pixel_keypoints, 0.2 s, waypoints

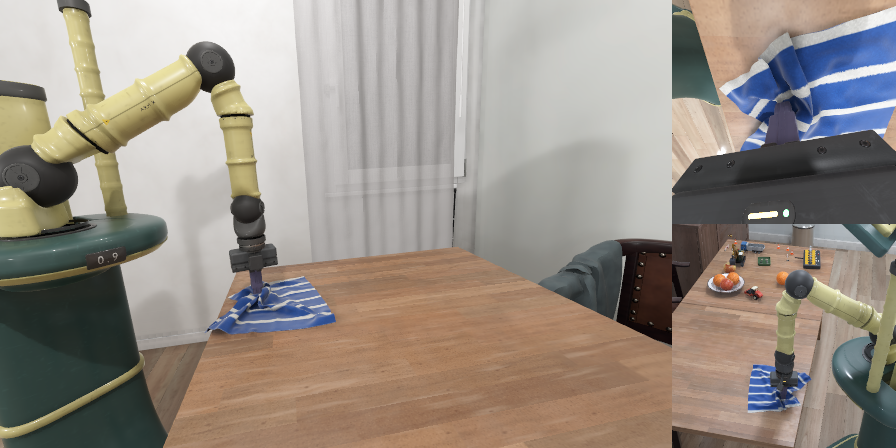R -204 179 780, 6 98 20, 91 -13 39, 0. Camera 339, -5 -98 -21

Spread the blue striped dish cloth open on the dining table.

R418535502419601503427599502
